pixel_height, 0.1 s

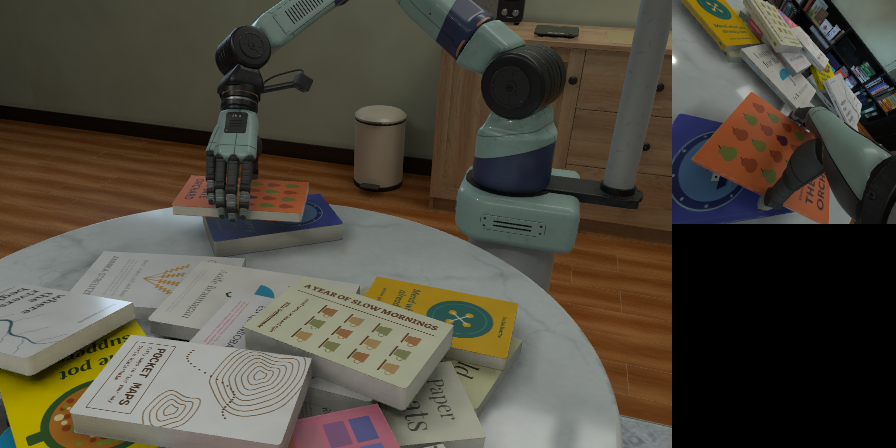R -141 425 965, 0 100 0, -4 0 -100, 96, tips 16 -24 118, 21 112 120, 4 111 124, -12 110 120, -28 103 103. Camera 505, 0 44 90, 100 -1 0

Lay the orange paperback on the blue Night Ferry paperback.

R256192081500482499500t495516504i499485504m501482502r501490503
